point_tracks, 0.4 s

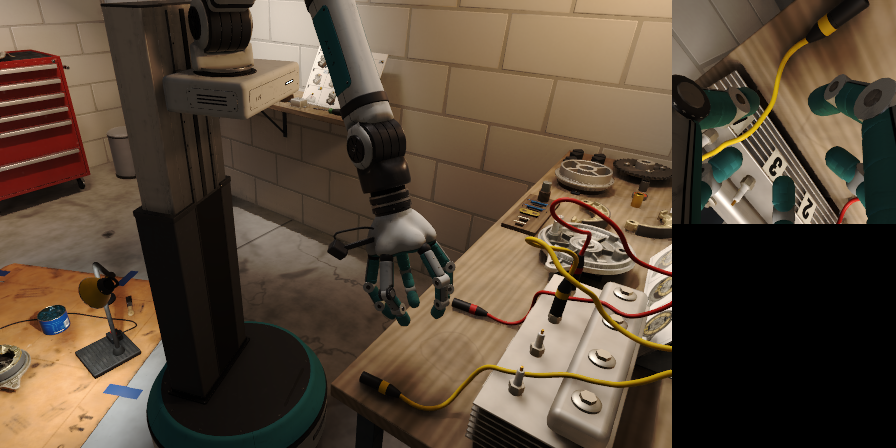R 123 125 685, 25 96 9, 61 -23 76, 64, tips 0 -40 147, 38 -13 147, 24 32 147, -24 32 146, -38 -12 146. Base. Camera 586, 2 -88 -48
0: (396.7, 229.1, 0.675)
1: (402.0, 315.6, 0.653)
2: (428.1, 295.3, 0.717)
3: (0.000, -0.040, 0.147)
4: (0.038, -0.013, 0.147)
5: (0.024, 0.032, 0.147)
6: (-0.024, 0.032, 0.146)
7: (-0.038, -0.012, 0.146)
base: (0.000, 0.000, 0.000)

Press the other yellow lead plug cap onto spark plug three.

0: (372.6, 268.2, 0.642)
1: (360.8, 354.7, 0.650)
2: (389.3, 326.4, 0.714)
3: (0.000, -0.040, 0.146)
5: (0.024, 0.033, 0.147)
6: (-0.024, 0.033, 0.147)
7: (-0.039, -0.013, 0.147)
